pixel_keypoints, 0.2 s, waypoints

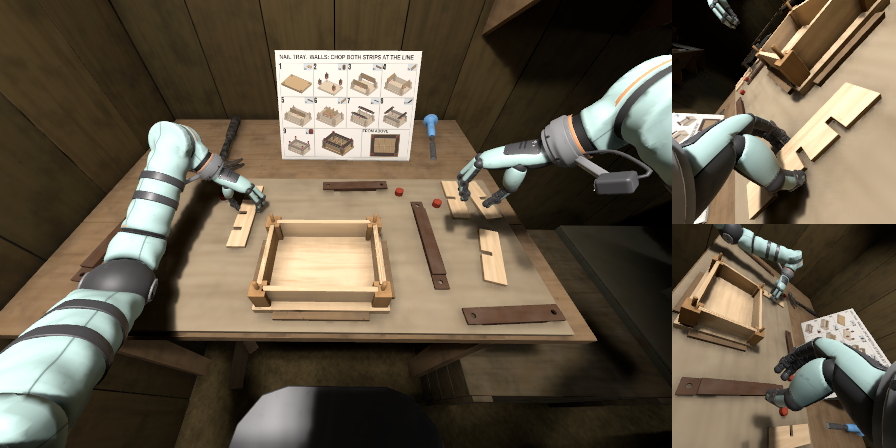R 243 -46 399, 0 63 77, -81 -45 37, 22, tips 12 22 105, 20 57 105, 5 57 106. L -230 -44 604, 0 63 77, -100 -1 1, 38, tips 13 -15 104, 20 -66 105, 5 -66 105. Base. Head 1 42. Camera 463, 0 -63 -77

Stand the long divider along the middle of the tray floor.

R682362500656470493623450507t500491500i500509500m500509500 L393410479401467482418468482t502476494i499513498m500512497 B500500500 E500500
